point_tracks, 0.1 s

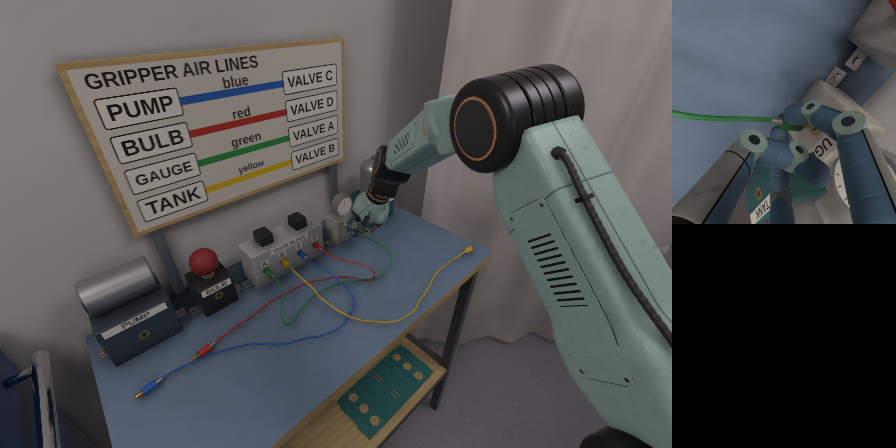R 64 24 888, -24 61 76, -61 -70 38, 19, tips 0 28 101, 12 2 142, -12 2 142. Base. Camera 564, -3 -83 -55
0: (372.2, 203.2, 0.797)
1: (362.6, 236.7, 0.880)
2: (353.7, 226.7, 0.895)
3: (0.000, 0.028, 0.101)
4: (0.012, 0.002, 0.142)
5: (-0.012, 0.002, 0.142)
base: (0.000, 0.000, 0.000)

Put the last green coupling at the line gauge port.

0: (369.7, 202.3, 0.802)
1: (358.8, 233.7, 0.888)
2: (353.3, 227.6, 0.897)
4: (-0.006, 0.000, 0.132)
5: (0.006, 0.000, 0.132)
